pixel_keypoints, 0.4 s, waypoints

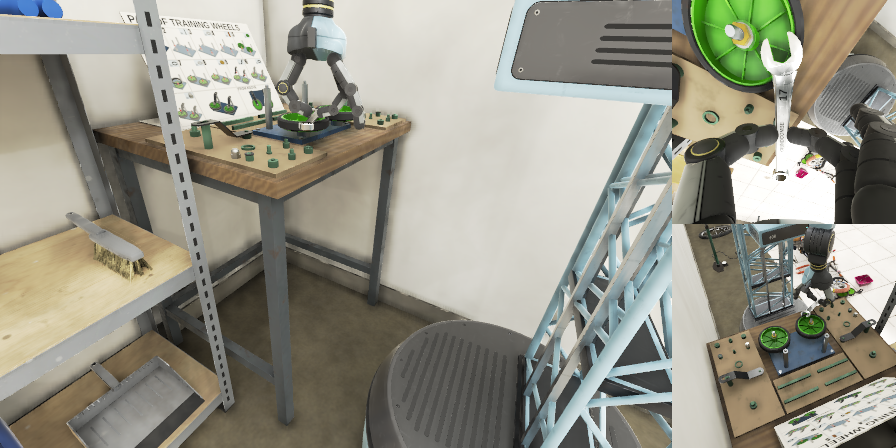R -44 -229 678, -5 92 40, 99 9 -8, 9, tips 0 -19 159, 30 95 176, 0 13 160, -30 95 176. Base. Camera 1012, 3 -87 -49

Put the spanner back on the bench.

R521260658513340654519342647t500509494i500500500m500489494r500501500 B500500500
